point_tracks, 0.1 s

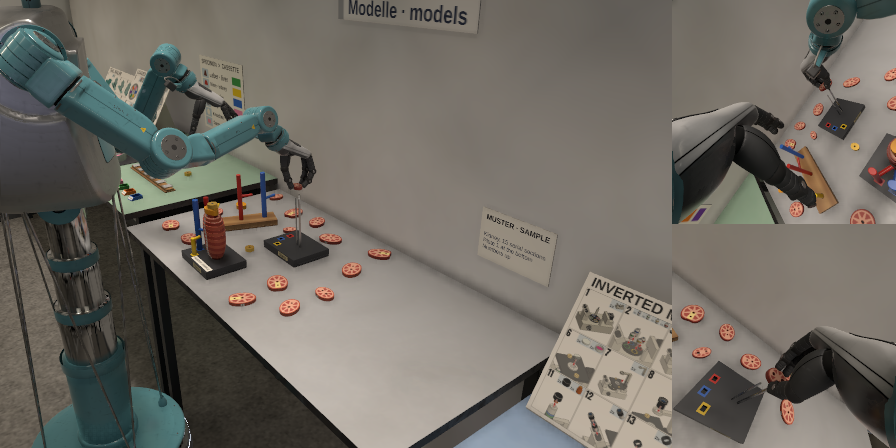R -106 -113 1561, 1 90 43, 84 -25 49, 19, tips 16 28 125, 20 63 125, 4 62 125. L -340 -256 1583, 0 91 41, -94 13 -31, 96, tips 15 12 123, 21 -106 124, 4 -106 125. Base. Camera 750, 0 -91 -41
0: (294.3, 139.4, 1.510)
1: (290.0, 183.3, 1.552)
2: (302.4, 180.3, 1.571)
3: (0.016, 0.028, 0.125)
4: (0.020, 0.063, 0.125)
5: (0.004, 0.062, 0.125)
10: (208.7, 86.8, 1.534)
11: (191.1, 132.3, 1.565)
12: (233.3, 128.9, 1.601)
13: (0.015, 0.012, 0.123)
14: (0.021, -0.106, 0.124)
15: (0.004, -0.106, 0.125)
base: (0.000, 0.000, 0.000)

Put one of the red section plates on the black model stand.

0: (294.4, 143.0, 1.514)
1: (292.4, 186.1, 1.560)
2: (300.1, 184.3, 1.571)
3: (0.017, 0.043, 0.121)
4: (0.020, 0.053, 0.122)
5: (0.004, 0.058, 0.124)
